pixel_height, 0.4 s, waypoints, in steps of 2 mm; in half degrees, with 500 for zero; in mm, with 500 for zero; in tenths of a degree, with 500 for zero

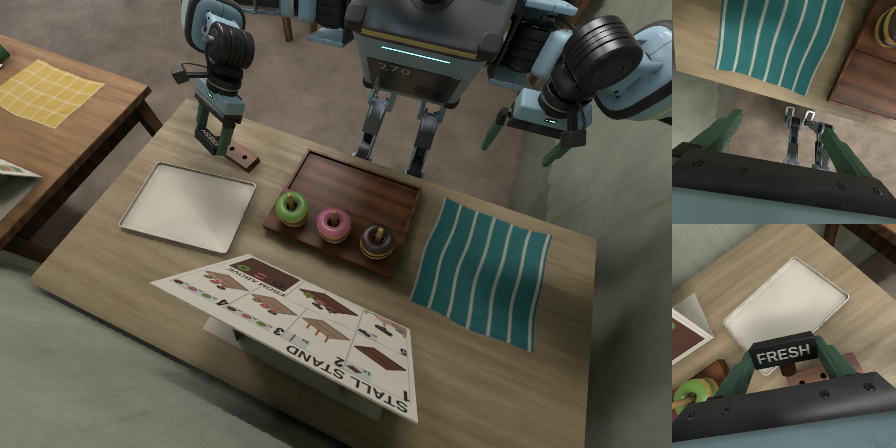R -290 556 477, -41 81 -42, -69 3 72, 79. L 366 484 387, 0 100 0, -94 0 34, 110. Base. Camera 1509, 0 91 42, 100 0 0

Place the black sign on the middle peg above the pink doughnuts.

R254153494463483533494 L516151513
